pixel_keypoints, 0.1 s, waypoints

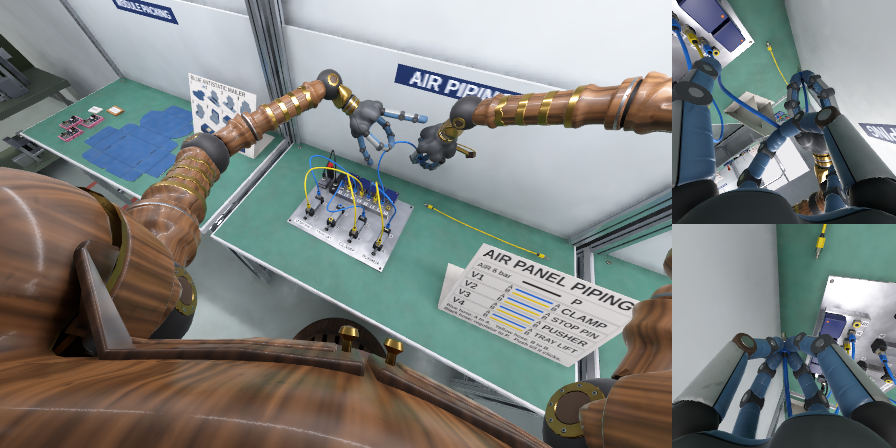R 330 -250 876, -5 14 99, -95 30 -9, 11, tips 0 -14 178, 15 1 178, 0 17 178, -14 -1 178. L 198 -277 797, 77 52 36, 29 -80 53, 0, tips 0 7 163, 116 0 177, -1 -10 165, -129 0 171. Base. Camera 871, 0 -50 -86

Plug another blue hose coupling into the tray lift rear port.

R599379499587400499582402500t500514491i478498486m500477486r522503486 L531346500556378500555383500t500505496i517500491m501501493r487500490 B500500500
